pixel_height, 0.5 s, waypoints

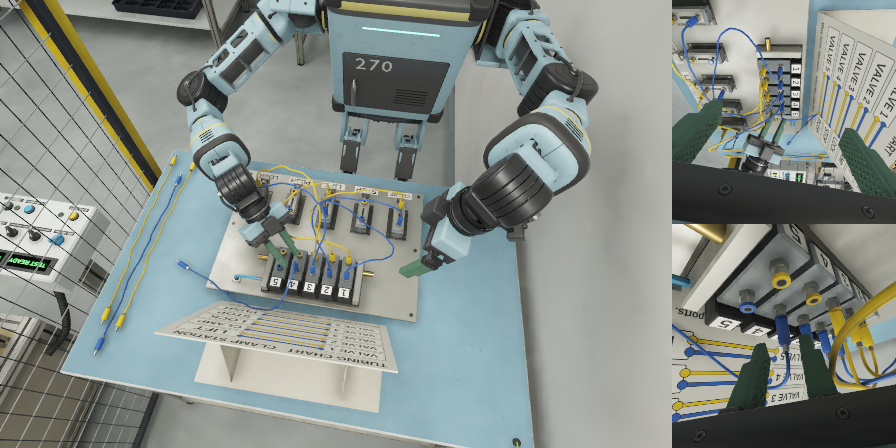R -105 806 393, 50 72 -48, 69 0 72, 28. L 149 567 305, -35 93 14, -40 -1 -92, 110. Base. Camera 911, 1 86 51, 100 -1 0

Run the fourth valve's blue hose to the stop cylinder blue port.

R269229213527487531500 L417241343 B500500500
